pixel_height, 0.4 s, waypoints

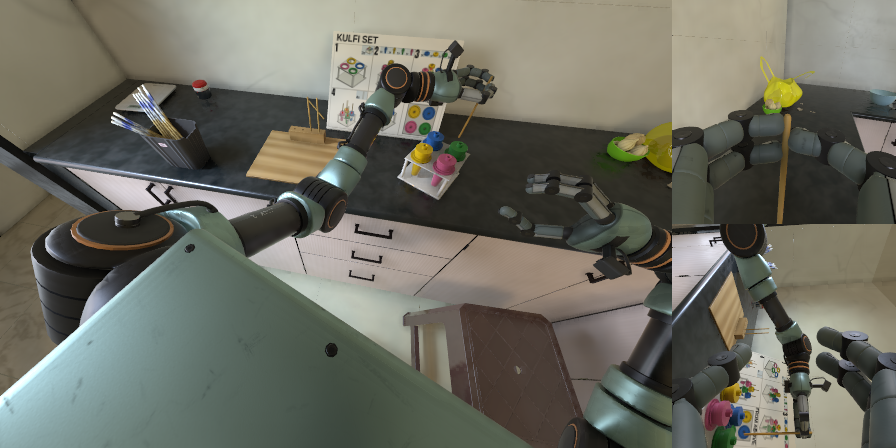R 311 293 236, -85 0 53, 0 -100 0, 52, tips 0 -35 146, 12 34 147, -12 34 147. L 361 263 553, 100 1 6, 6 0 -100, 1, tips 0 11 129, 12 -7 130, -12 -7 130. Base. Head 32 57. Camera 544, 0 84 54, 100 0 0

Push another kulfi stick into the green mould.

R522199251500500500501t500500500i500500500m500500500 L496085281500500500499t500498499i500502499m500502499 B500500500
